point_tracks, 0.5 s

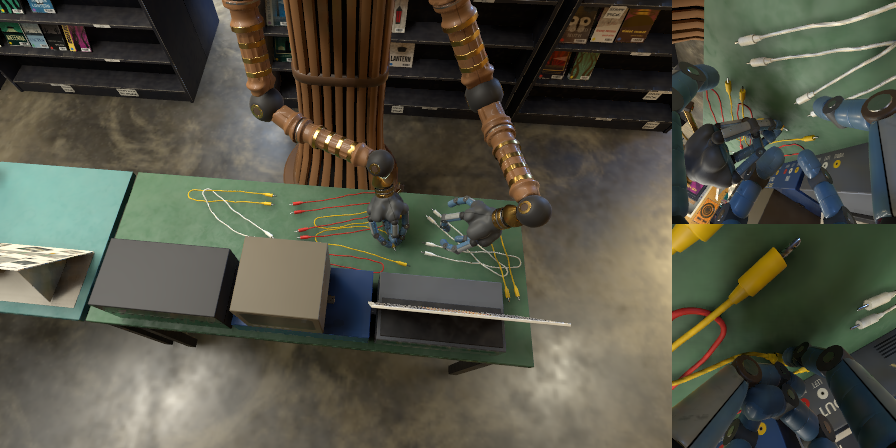R 188 59 1334, 20 84 50, 23 45 -86, 0, tips 0 16 155, 12 0 179, 0 -24 112, -13 0 179. L 345 22 1246, -54 19 82, 79 44 43, 48, tips 0 55 179, 97 0 179, 0 -13 161, -36 0 179. Base. Camera 2061, -3 -41 -91
0: (386.7, 209.7, 1.274)
1: (390.7, 239.4, 1.342)
2: (392.8, 242.4, 1.325)
3: (0.000, 0.016, 0.155)
4: (0.012, 0.000, 0.179)
5: (0.000, -0.024, 0.112)
6: (-0.013, 0.000, 0.179)
10: (478.9, 222.8, 1.148)
11: (453.8, 234.9, 1.261)
12: (439.0, 225.5, 1.232)
13: (0.000, 0.055, 0.179)
14: (0.097, 0.000, 0.179)
15: (0.000, -0.013, 0.161)
16: (-0.036, 0.000, 0.179)
base: (0.000, 0.000, 0.000)

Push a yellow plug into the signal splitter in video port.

0: (386.7, 209.7, 1.274)
1: (390.6, 239.4, 1.342)
2: (392.7, 242.4, 1.325)
3: (0.000, 0.019, 0.152)
4: (0.009, -0.001, 0.177)
5: (0.000, -0.026, 0.113)
6: (-0.009, -0.001, 0.177)
10: (478.9, 222.8, 1.148)
11: (451.7, 233.5, 1.257)
12: (441.2, 226.9, 1.236)
15: (0.000, 0.008, 0.140)
16: (-0.036, 0.000, 0.180)
